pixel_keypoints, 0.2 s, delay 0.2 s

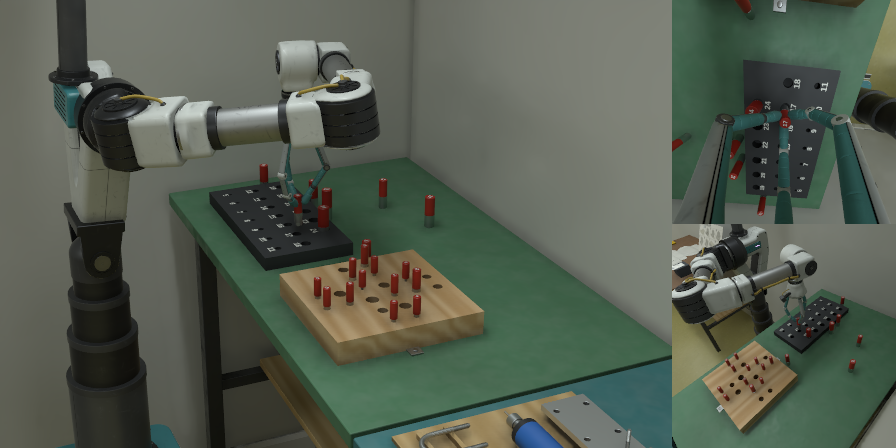R -77 -50 2239, 0 92 40, -100 0 2, 11, tips 0 -10 198, 11 6 198, -11 6 199. Base. Camera 1819, 0 -92 -40

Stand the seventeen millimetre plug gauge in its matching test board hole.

R489361469493446469483446469t500513495i482490493m519490492 B500500500
